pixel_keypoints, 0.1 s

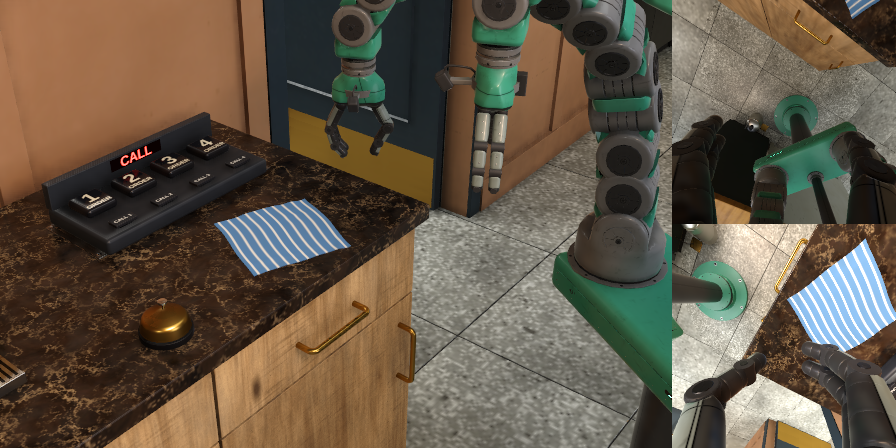R 42 -140 1611, 2 85 53, -100 -3 9, 38, tips 0 -28 146, 12 27 146, -12 27 146. L 221 -96 1281, 1 85 53, 20 -52 83, 126, tips 0 75 145, 12 -74 147, -12 -74 147. Camera 907, -1 -85 -53

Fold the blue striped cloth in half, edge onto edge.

R512307502531400500497395505t500500500i500501500m500501500 L658284500
